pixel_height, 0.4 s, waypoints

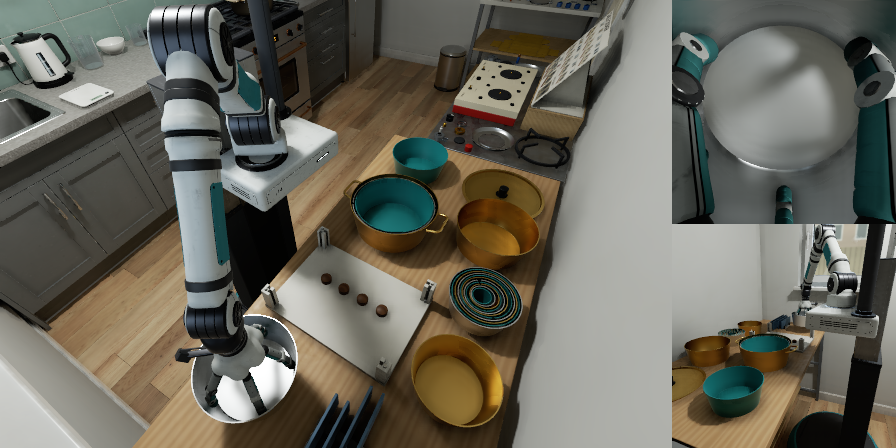R -206 732 256, 1 100 1, 73 -1 69, 156, tips 0 -89 145, 82 -27 148, 50 68 149, -50 69 149, -82 -28 149. Base. Camera 835, -2 74 67, 100 3 0

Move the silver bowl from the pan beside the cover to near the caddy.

R255376053499500500502t500468481i540488471m525537469r475535471l460489470 B500500500
